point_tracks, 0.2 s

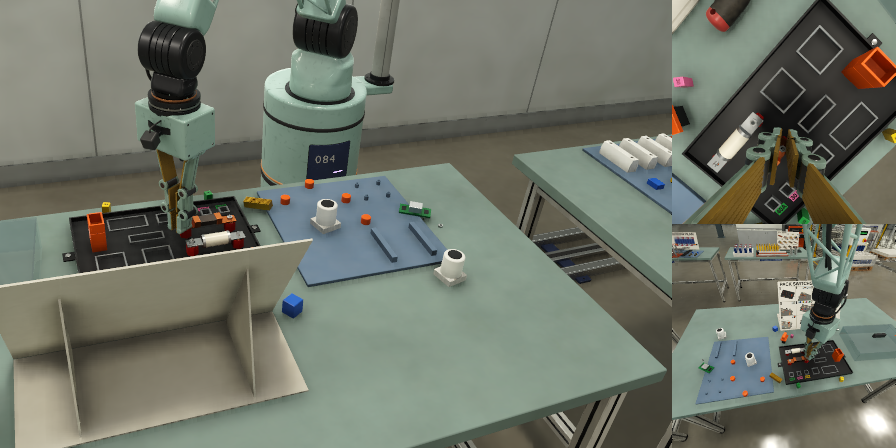R -304 -10 1327, -9 83 55, -84 -36 40, 9. Base. Camera 1617, 10 -82 -56
0: (176.3, 163.6, 1.260)
1: (184.3, 220.3, 1.321)
2: (173.1, 215.0, 1.332)
base: (0.000, 0.000, 0.000)

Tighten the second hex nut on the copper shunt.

0: (174.6, 162.3, 1.263)
1: (179.1, 218.7, 1.324)
2: (174.8, 213.6, 1.337)
